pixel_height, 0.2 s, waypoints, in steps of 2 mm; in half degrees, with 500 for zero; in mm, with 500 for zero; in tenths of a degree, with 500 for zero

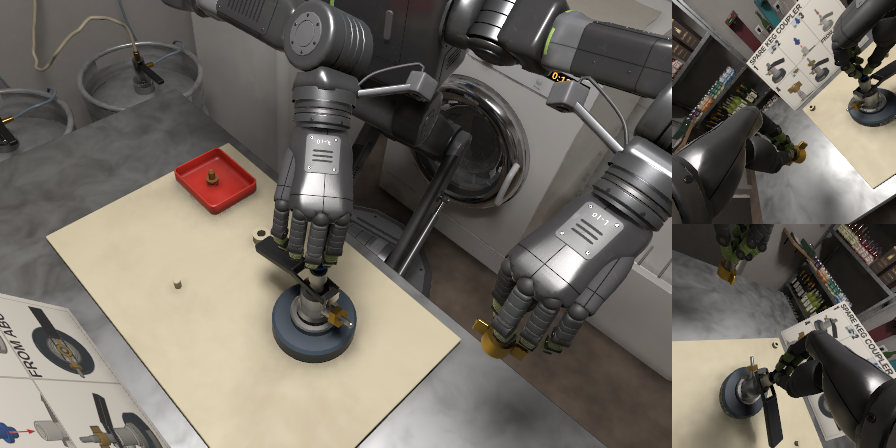R 21 466 358, -5 99 -14, 0 -14 -99, 1, tips 16 39 124, 21 55 125, 4 54 125, -13 50 122, -28 52 109. L 196 418 253, -6 99 -11, 81 11 57, 0, tips 16 -39 124, 21 -48 125, 4 -56 126, -12 -47 122, -28 -49 109. Base. Camera 1528, 6 76 65, 100 -8 0

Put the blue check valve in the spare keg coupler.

R321253528500500500499t500510496i500494498m501497499r500500500l500501500 L509316555t499490497i500502499m501510495r500500500l500500500 B500500500
